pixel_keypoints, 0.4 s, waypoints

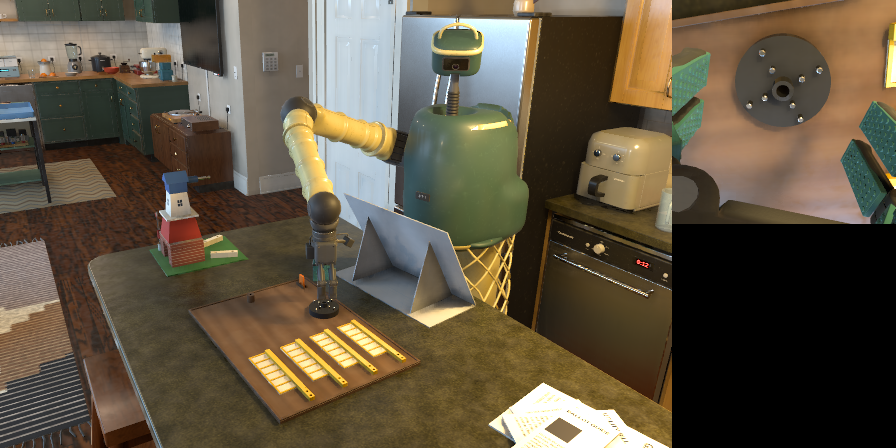R -32 174 1541, 0 93 36, 15 36 -92, 100. Base. Camera 797, 0 -93 -36

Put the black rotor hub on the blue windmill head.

R486566516484608515489640516 B500500500
